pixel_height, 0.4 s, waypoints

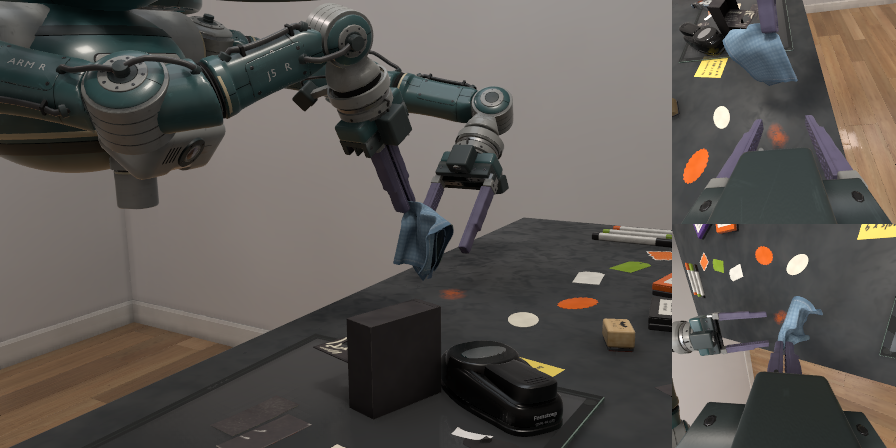R 77 153 902, 32 84 43, -60 53 -60, 2. L 136 227 993, -41 72 -56, -80 0 59, 62. Camera 300, -1 20 98, 100 3 0

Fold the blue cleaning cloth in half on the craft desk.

R400196151513545525501 L450215107491505507478
